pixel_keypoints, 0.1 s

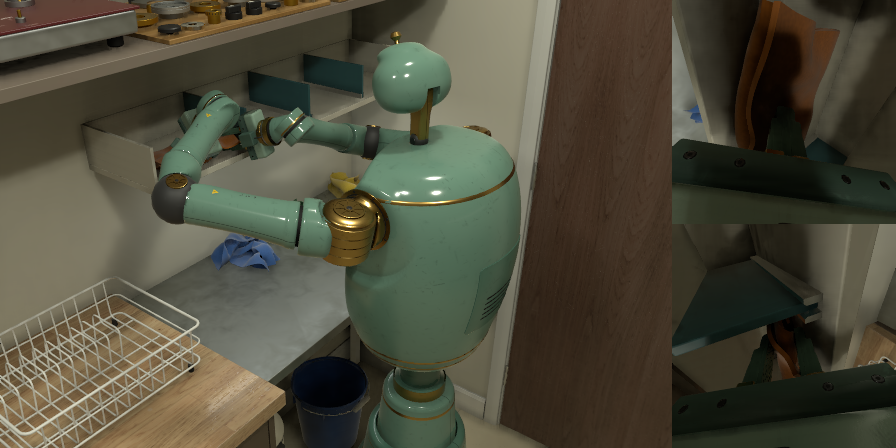R -277 -208 1672, -86 8 50, 28 90 34, 26. L -359 -171 1606, -51 34 79, -47 -88 7, 0. Base. Camera 1919, -1 -88 -48

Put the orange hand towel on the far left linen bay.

R428361499385356498393388500 L368359500347385501353400500 B500500500
